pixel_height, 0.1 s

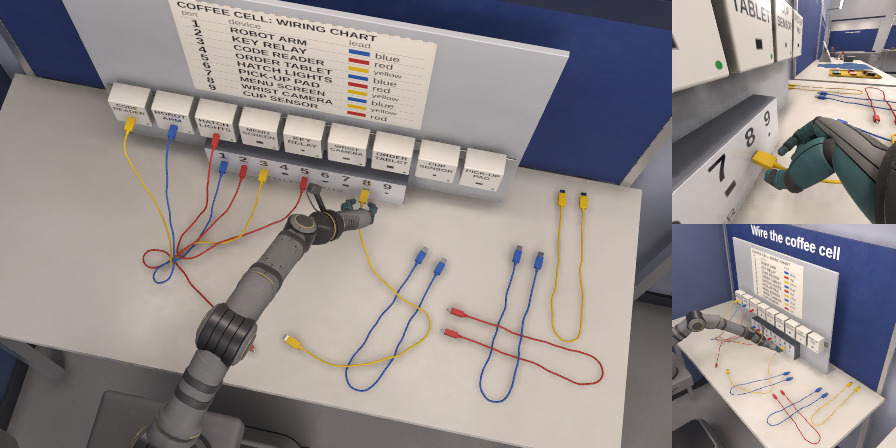R 55 1697 715, 13 71 70, 98 3 -20, 13, tips 13 21 104, 13 58 105, 5 36 63. Base. Camera 1755, 0 93 37, 100 0 0

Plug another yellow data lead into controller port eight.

R360204051509500495501t500500500i500500500m500500500
